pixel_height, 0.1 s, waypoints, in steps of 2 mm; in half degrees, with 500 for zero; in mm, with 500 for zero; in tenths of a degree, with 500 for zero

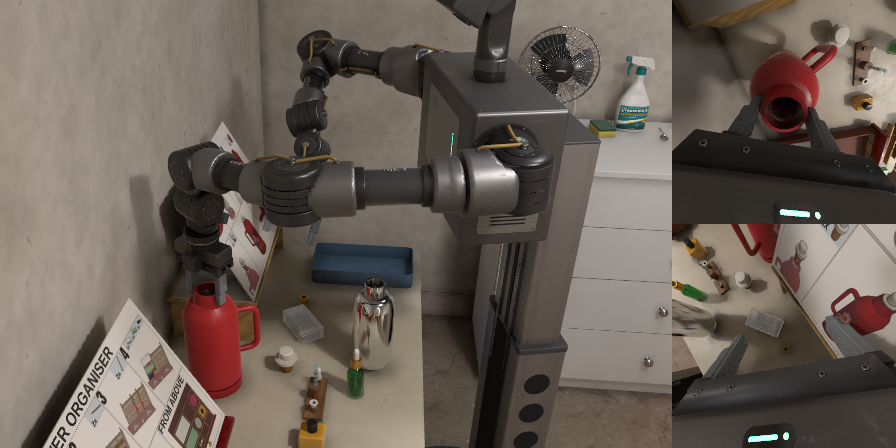R -103 888 1491, -26 82 -51, -89 0 46, 110. L -252 865 1207, 0 100 0, 85 0 -53, 61. Base. Camera 1955, 1 50 87, 100 -1 0

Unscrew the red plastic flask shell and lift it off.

R287232533 L206293543500435500490 B500500500
